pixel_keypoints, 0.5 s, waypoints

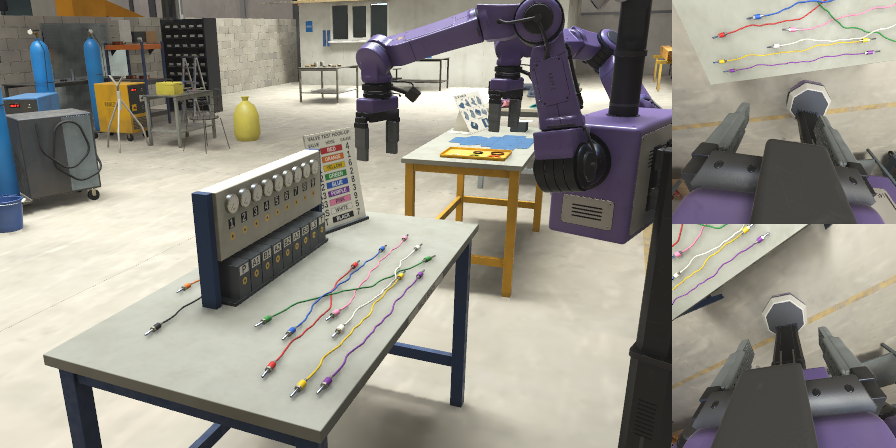R 448 -264 1614, 1 95 31, 68 -23 69, 94. L 95 -165 1379, 2 95 31, 68 -24 69, 94. Base. Camera 729, -2 -95 -30

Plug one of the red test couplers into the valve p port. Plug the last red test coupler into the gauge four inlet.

R665348593645410599664403595 L540311501556385501524396501
